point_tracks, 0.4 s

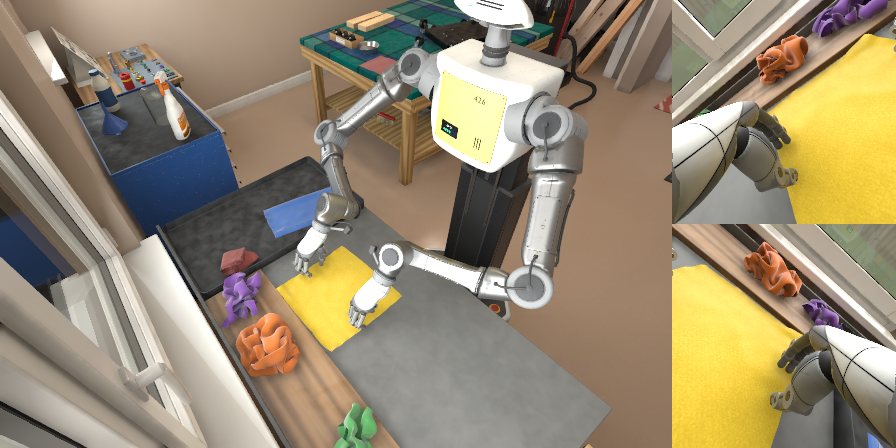R -72 147 1316, 8 69 72, -76 51 -40, 40, tips 14 23 134, 25 79 135, 7 79 135, -11 79 131. L 86 273 1177, 8 69 72, 77 -50 40, 40, tips 14 -23 134, 25 -79 136, 7 -79 135, -11 -80 131. Base. Camera 1061, -7 -69 -72
0: (309.2, 243.4, 1.230)
1: (320.6, 261.8, 1.328)
2: (306.8, 271.6, 1.304)
3: (0.014, 0.023, 0.134)
4: (0.025, 0.079, 0.135)
5: (0.007, 0.079, 0.135)
6: (-0.011, 0.079, 0.131)
10: (362.4, 290.9, 1.091)
11: (370.7, 307.6, 1.189)
12: (356.1, 319.4, 1.165)
13: (0.014, -0.023, 0.134)
14: (0.025, -0.079, 0.136)
15: (0.007, -0.079, 0.135)
16: (-0.011, -0.080, 0.131)
base: (0.000, 0.000, 0.000)

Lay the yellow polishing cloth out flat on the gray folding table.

0: (308.7, 243.5, 1.230)
1: (320.1, 261.9, 1.328)
2: (306.3, 271.7, 1.304)
10: (362.0, 291.5, 1.091)
11: (370.3, 308.1, 1.189)
12: (355.8, 319.9, 1.165)
14: (0.025, -0.078, 0.135)
15: (0.007, -0.079, 0.136)
